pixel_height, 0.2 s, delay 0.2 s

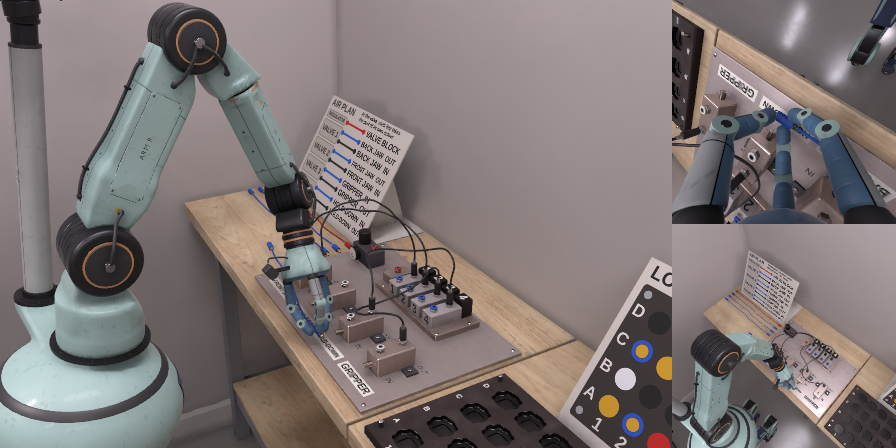R -48 714 1034, 20 86 -47, -33 51 79, 16, tips 0 -19 147, 12 7 151, -13 7 150. Camera 755, -1 44 90, 100 2 0

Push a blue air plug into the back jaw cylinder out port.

R316328033483490493485t500500499i496499499m503499499
